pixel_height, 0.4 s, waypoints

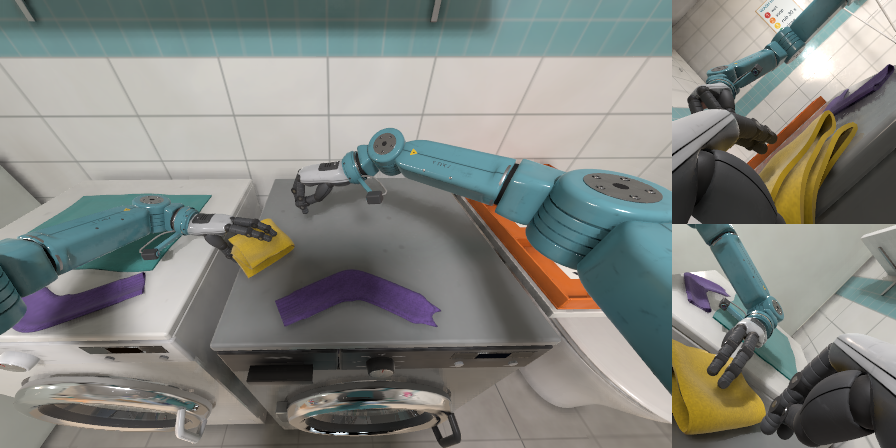R -75 304 417, -40 91 6, -90 -41 15, 0, tips 13 61 116, 20 40 121, 3 49 124. L -206 393 370, 62 79 -3, -79 62 4, 96, tips 15 12 123, 22 -120 117, 4 -123 122. Base. Head 0 40. Camera 395, 0 65 76, 100 0 0

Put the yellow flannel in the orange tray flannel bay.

Rt506511493i499489494m502492496 L241241029500500494500t500500500i500500500m500501500 B500500500 E501500
